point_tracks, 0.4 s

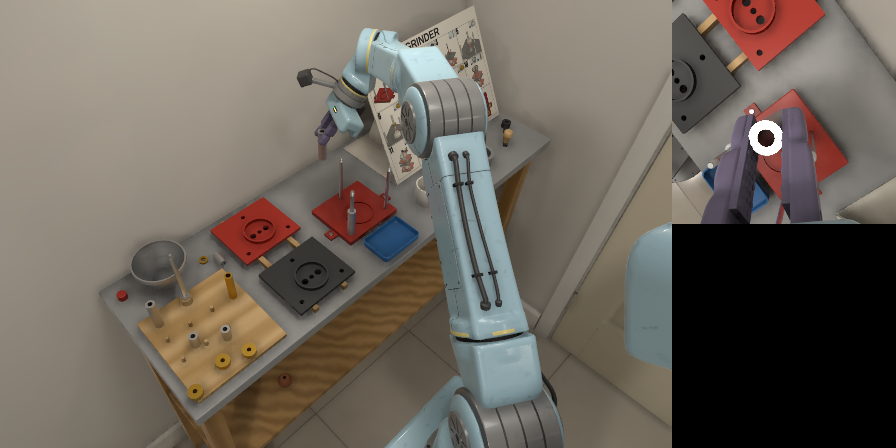R -29 -185 1080, -55 67 50, -28 -71 64, 15. Base. Camera 1705, 0 -67 -74
0: (354.1, 84.6, 1.020)
1: (322.9, 137.1, 1.069)
2: (318.3, 126.6, 1.091)
base: (0.000, 0.000, 0.000)

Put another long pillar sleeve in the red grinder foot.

0: (373.4, 84.7, 1.051)
1: (340.5, 132.6, 1.107)
2: (338.2, 126.8, 1.120)
